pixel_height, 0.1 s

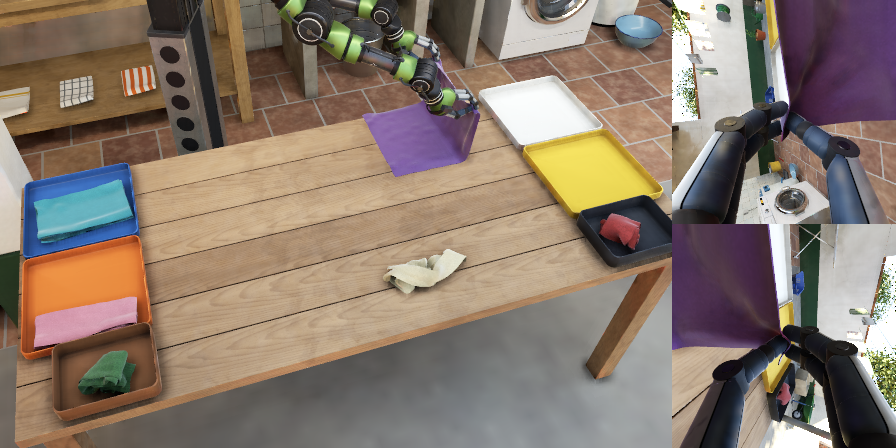R 411 1191 1559, 87 39 30, 37 -92 13, 0, tips 0 -5 146, 12 7 147, -12 7 148. L 329 1196 1835, 90 39 -18, -38 92 7, 0, tips 0 8 146, 12 -4 147, -12 -5 147. Base. Camera 1393, 0 74 67, 100 0 0

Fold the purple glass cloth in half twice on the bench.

R468107200500500501500t500509496i500492497m500492497 L432057195501500501500t500496499i500505498m500503499
